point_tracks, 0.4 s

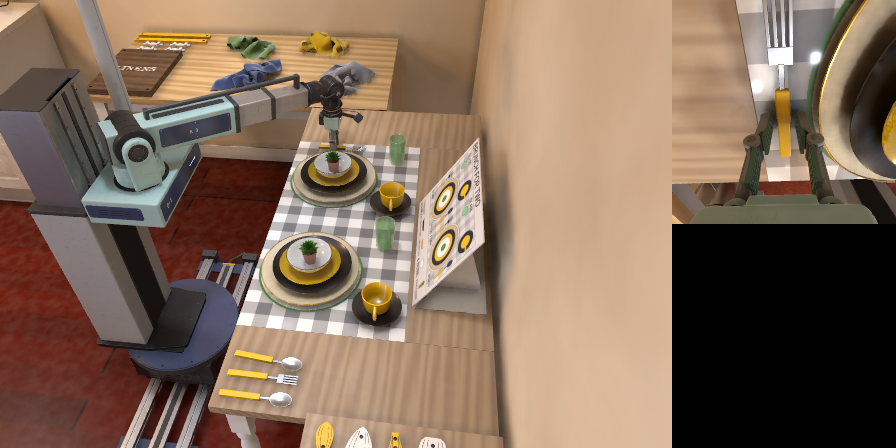R -6 -286 2013, 5 73 68, -16 68 -72, 28. Camera 1181, -4 -73 -68
0: (331.6, 115.1, 1.932)
1: (334.3, 140.0, 2.030)
2: (332.2, 147.6, 1.996)

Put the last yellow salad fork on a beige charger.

0: (330.4, 101.1, 1.884)
1: (333.5, 126.4, 1.987)
2: (330.8, 135.9, 1.944)
